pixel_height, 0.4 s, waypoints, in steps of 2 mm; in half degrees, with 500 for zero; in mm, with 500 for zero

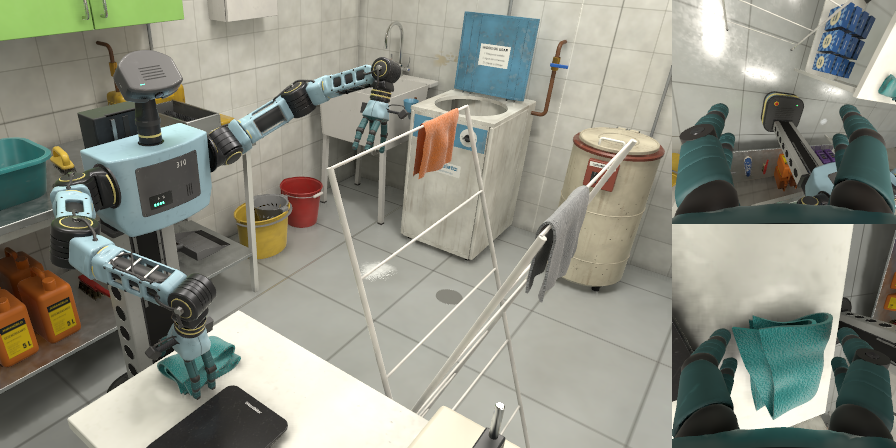R -299 804 842, -21 96 19, -70 -28 65, 111, tips 18 -64 131, 19 64 131, -19 64 131, -19 -64 131. L 108 546 1483, -19 94 -28, -40 -33 -85, 112, tips 19 66 131, 19 -66 131, -19 -66 131, -19 66 131. Camera 1701, 1 48 88, 100 -2 0

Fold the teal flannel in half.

R186367447500500500499m500500500r500500500 L368146577
